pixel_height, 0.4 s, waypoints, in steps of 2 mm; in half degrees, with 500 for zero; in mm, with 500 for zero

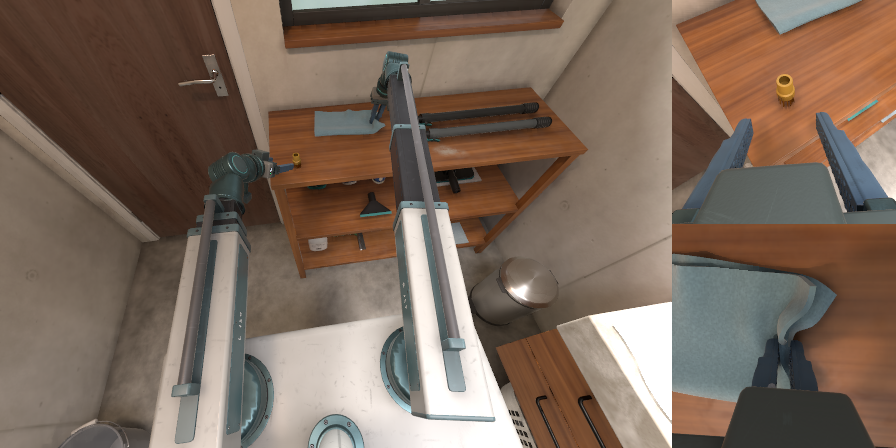R 148 679 904, -14 97 18, 99 13 8, 10. L -169 598 593, 28 63 72, 93 0 -36, 60. Camera 1557, 0 85 53, 100 0 0

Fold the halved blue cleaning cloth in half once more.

R373119439505500497496 L279163479500500500500
